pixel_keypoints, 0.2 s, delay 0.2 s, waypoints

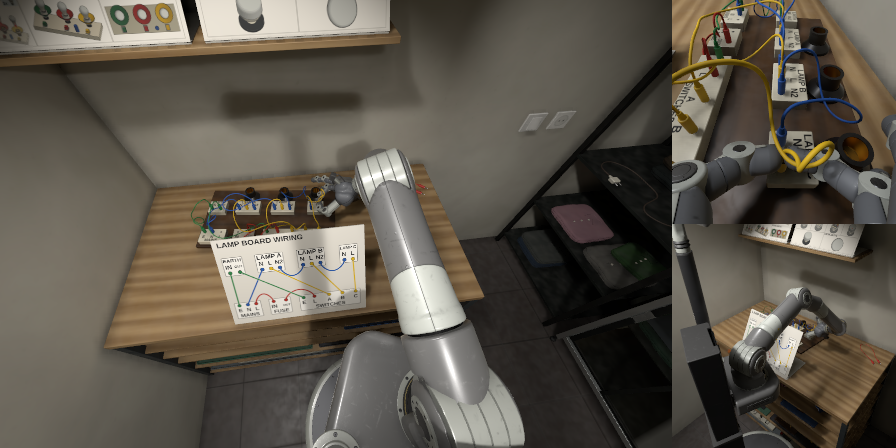R -71 -82 1037, -82 30 49, 3 -82 56, 0, tips 0 -14 157, 30 101 173, 0 10 160, -30 101 174. Base. Head 16 55. Camera 876, 0 -57 -82

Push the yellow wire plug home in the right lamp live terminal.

R511448490485479471486451512t500458519i500521486m500539516r500523484 B500500500 E500500
